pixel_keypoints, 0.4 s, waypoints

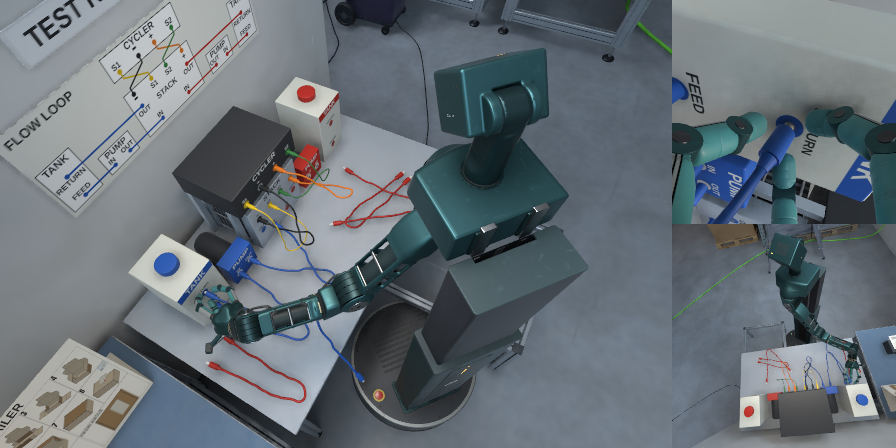R -359 209 1160, -67 -41 61, -4 -81 -59, 32, tips 0 -23 152, 23 13 153, -20 12 153. Base. Camera 2055, -6 -50 -86

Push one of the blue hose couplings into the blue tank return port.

R398645500378617500375601504t500500500i498499500m500500500 B500500500
